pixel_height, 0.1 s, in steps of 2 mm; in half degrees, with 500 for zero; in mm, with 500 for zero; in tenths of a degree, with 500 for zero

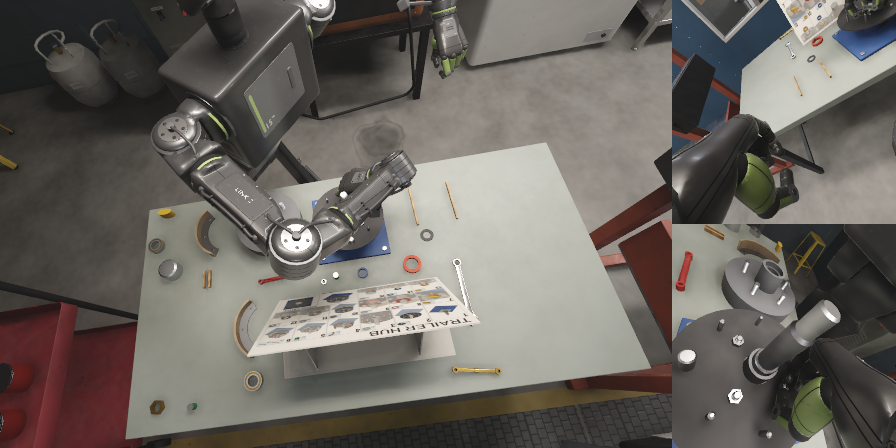R -42 839 425, 0 100 -2, -92 1 38, 1, tips 18 36 106, 18 59 106, 7 43 69, -9 40 61, -21 40 55. L 209 747 780, 1 100 0, -27 0 96, 8, tips 18 -30 106, 18 -63 108, 7 -43 74, -10 -40 66, -22 -39 60. Base. Camera 1761, -10 91 40, 99 11 0

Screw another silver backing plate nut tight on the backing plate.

R354202462501550500499t501509495i501491496m500500498r500500499l500501498 L438070507500500500499t500500500i500501500m500500500r500500500l501500499 B500500500
